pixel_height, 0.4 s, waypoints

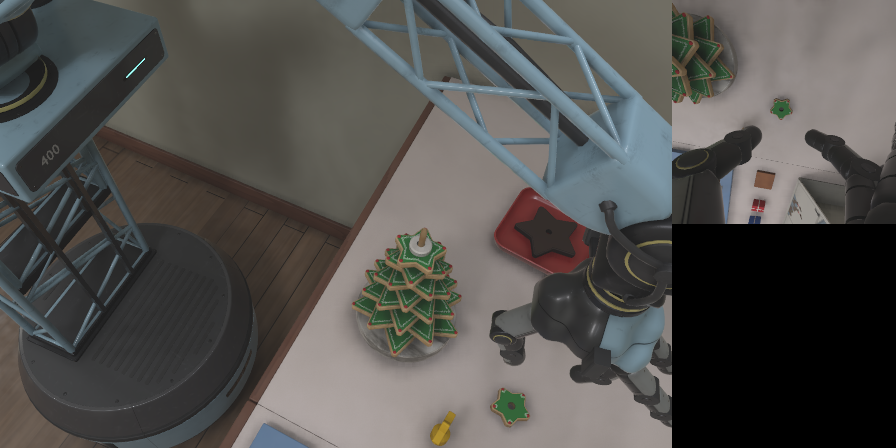R 248 604 235, -1 100 0, 96 1 -29, 52, tips 0 -39 176, 30 124 157, 0 36 178, -30 125 157. Camera 759, 0 81 58, 100 0 0

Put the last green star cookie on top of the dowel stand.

R523390051499500499499t500500500i500501499m500500500r500500500
